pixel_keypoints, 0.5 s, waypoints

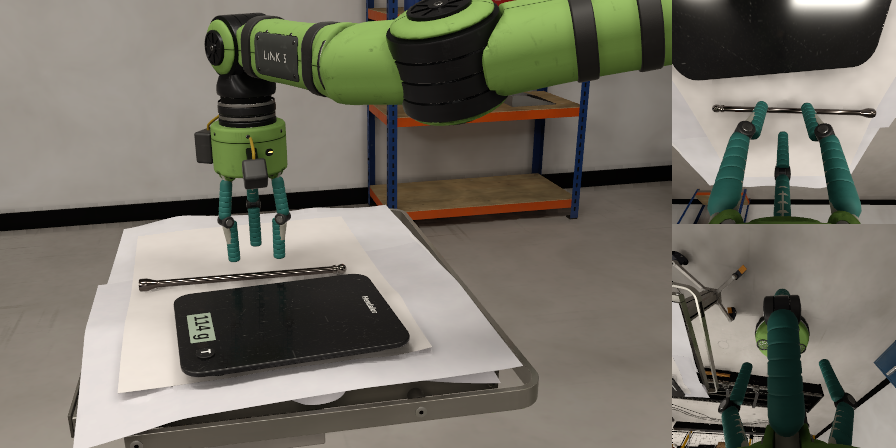R 336 -280 1229, 2 94 33, 58 -28 76, 102. L -94 24 865, 3 94 33, -80 22 -56, 46. Camera 1150, -2 -94 -33

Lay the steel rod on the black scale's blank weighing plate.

R704141500 L412383505394542506442522505
